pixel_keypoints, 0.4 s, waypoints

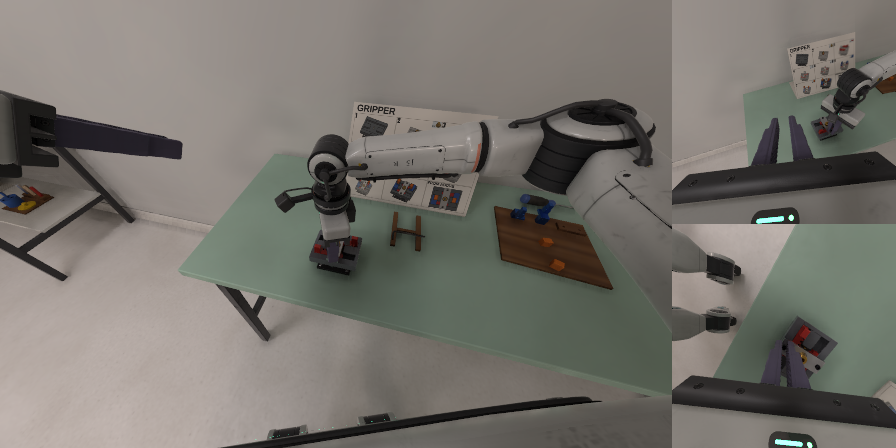R -8 73 543, 0 67 74, -17 -73 66, 9. L -233 -105 303, 35 -15 92, 90 32 -29, 19. Base. Head -7 48. Camera 529, 0 -67 -74

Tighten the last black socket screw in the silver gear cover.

R495493501493547510499539493 L180347501 B500500500 E500500
